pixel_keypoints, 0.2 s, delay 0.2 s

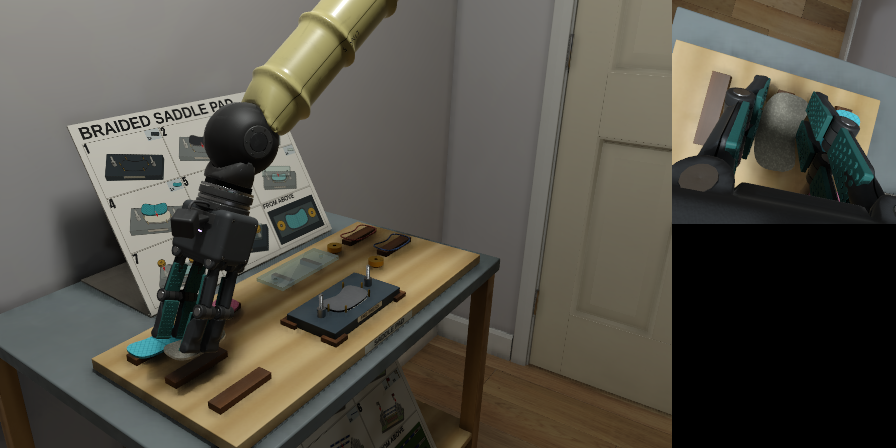R -173 124 710, -27 96 1, -79 -23 56, 37. Camera 460, 0 -93 -37

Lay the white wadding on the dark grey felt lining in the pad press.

R429456539418607541388588536
